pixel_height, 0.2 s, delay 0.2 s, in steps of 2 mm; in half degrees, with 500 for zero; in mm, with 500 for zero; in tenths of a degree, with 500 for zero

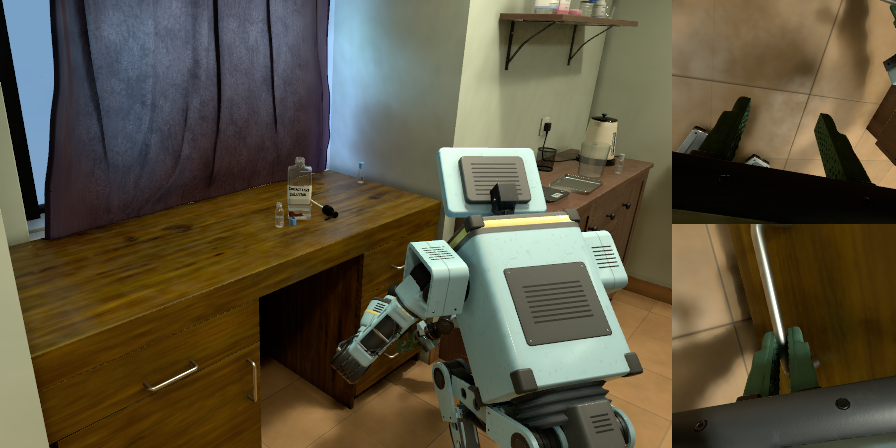R 328 1212 1802, -66 71 23, -54 -67 51, 10. L 279 1031 1553, 17 98 13, 66 -21 72, 60. Base. Camera 1399, 1 36 93, 100 -4 0

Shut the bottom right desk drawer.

R404346094500501500490 L404343184500500500500 B500500500
